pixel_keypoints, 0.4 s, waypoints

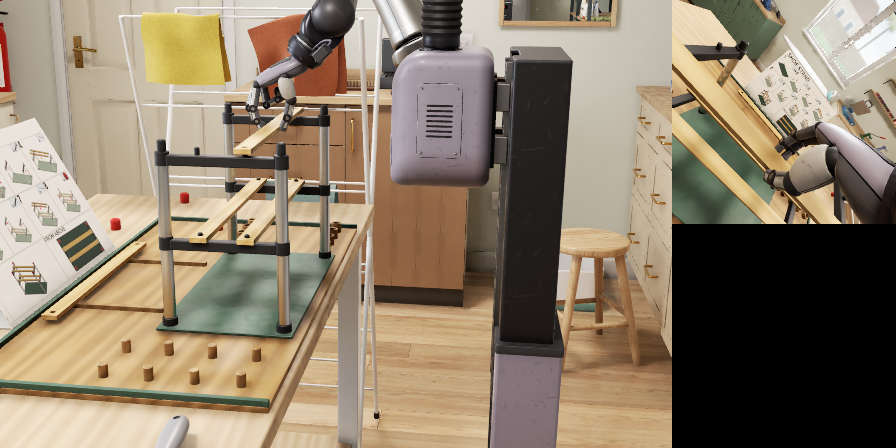R -103 -164 1508, -1 96 27, -99 -5 15, 22, tips 13 23 105, 20 57 105, 5 57 105, -8 37 47. Base. Camera 556, 0 -96 -27

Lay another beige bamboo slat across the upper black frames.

R436245501444357502428355500t502511497i499493498m499494498r500500500 B500500500
